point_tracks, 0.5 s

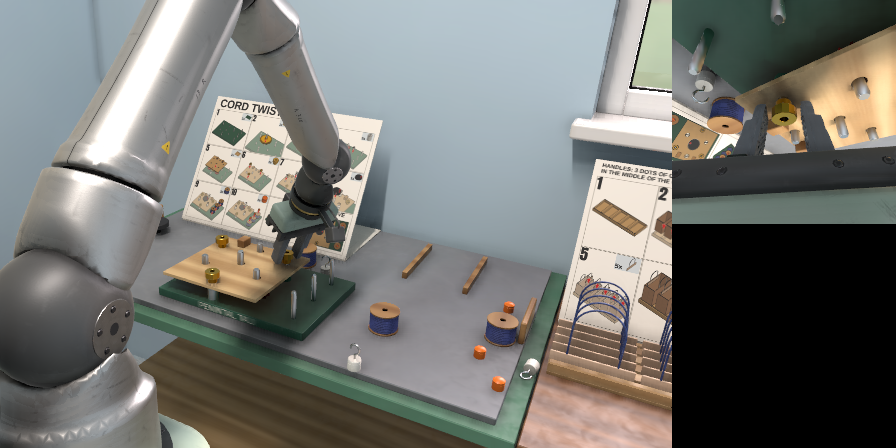R -87 53 1070, -33 68 66, -78 20 -59, 32. Base. Camera 539, 5 -93 -38
0: (306.0, 205.6, 0.991)
1: (298.4, 249.0, 1.085)
2: (274.1, 255.7, 1.054)
base: (0.000, 0.000, 0.000)

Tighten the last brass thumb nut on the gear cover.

0: (287.3, 185.2, 1.024)
1: (296.9, 244.7, 1.087)
2: (274.5, 252.4, 1.052)
